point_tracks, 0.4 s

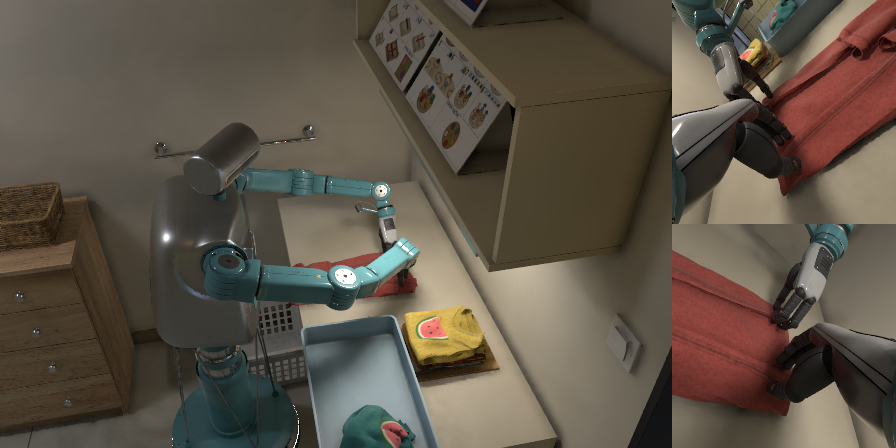R 215 177 2007, 3 80 60, 20 -59 78, 30, tips 15 24 124, 21 69 125, 4 69 125. L 178 106 2110, 3 80 60, -30 -56 77, 30, tips 15 -24 124, 21 -69 125, 4 -69 125. Base. Camera 1378, -3 -80 -60
0: (402.1, 248.6, 1.935)
1: (399.8, 282.2, 1.987)
2: (401.5, 272.1, 2.026)
3: (0.015, 0.024, 0.124)
4: (0.021, 0.069, 0.125)
5: (0.004, 0.069, 0.125)
10: (387.4, 226.1, 2.038)
11: (384.0, 249.6, 2.129)
12: (389.3, 258.3, 2.091)
13: (0.015, -0.024, 0.124)
14: (0.021, -0.069, 0.125)
15: (0.004, -0.069, 0.125)
base: (0.000, 0.000, 0.000)

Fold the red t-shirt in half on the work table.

0: (401.9, 250.1, 1.939)
1: (399.4, 283.6, 1.991)
2: (401.5, 273.5, 2.031)
10: (387.3, 227.3, 2.041)
11: (383.9, 250.7, 2.132)
12: (389.2, 259.5, 2.093)
